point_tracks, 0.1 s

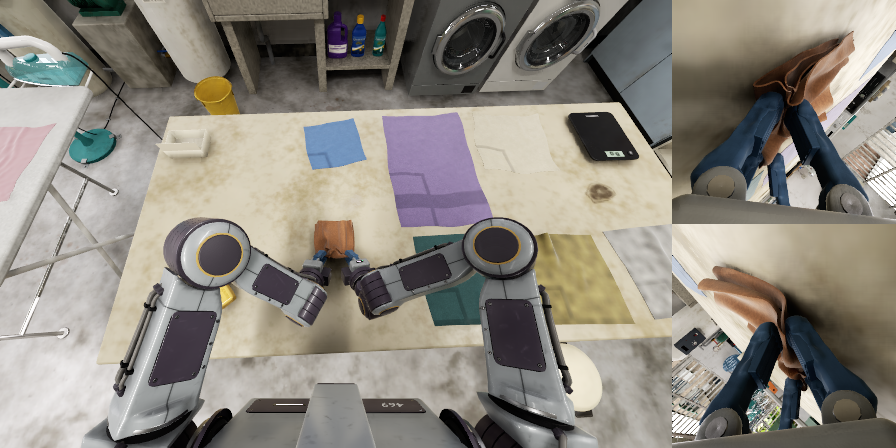R 40 94 645, -26 -44 86, 1 89 45, 3. L -41 95 644, 23 -44 87, -1 -89 -45, 3. Base. Head 0 69. Camera 1481, 0 -36 -93
0: (364.4, 283.4, 0.541)
1: (348.9, 252.3, 0.640)
2: (348.7, 258.9, 0.650)
10: (306.7, 284.5, 0.540)
11: (320.5, 252.8, 0.639)
12: (320.8, 259.3, 0.649)
base: (0.000, 0.000, 0.000)
head: (0.002, 1.200)

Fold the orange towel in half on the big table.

0: (364.3, 285.6, 0.541)
1: (348.8, 253.7, 0.638)
2: (348.6, 260.9, 0.649)
10: (306.7, 286.8, 0.540)
11: (320.5, 254.9, 0.639)
12: (320.8, 260.6, 0.648)
